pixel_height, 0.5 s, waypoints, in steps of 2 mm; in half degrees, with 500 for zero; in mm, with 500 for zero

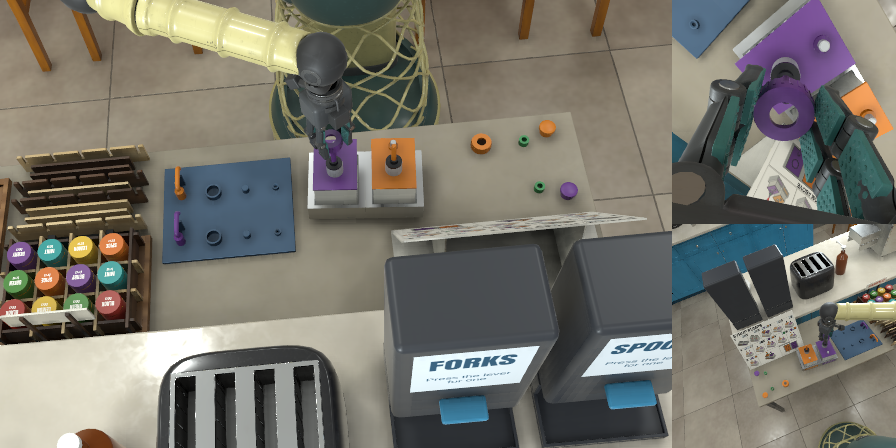R -79 1255 822, 1 100 -1, 81 0 59, 40. Camera 2289, -5 89 45, 100 5 0

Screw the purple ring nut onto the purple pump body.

R331146500500500500490
